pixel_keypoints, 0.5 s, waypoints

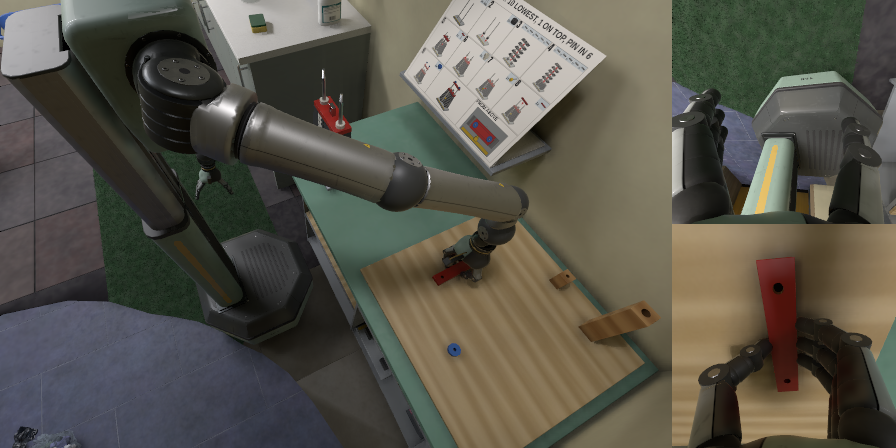R 356 125 923, -2 50 87, -46 -77 43, 25, tips 0 -22 143, 23 20 146, 0 20 146, -23 20 146. L -573 -148 1504, -12 65 75, 97 -8 22, 126, tips 0 76 145, 23 -74 147, 0 -74 147, -23 -74 147. Base. Camera 1701, 2 -51 -86

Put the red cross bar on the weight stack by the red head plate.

R639518469625554477617541470t500520492i500488496m500489497r500488497 L374422500
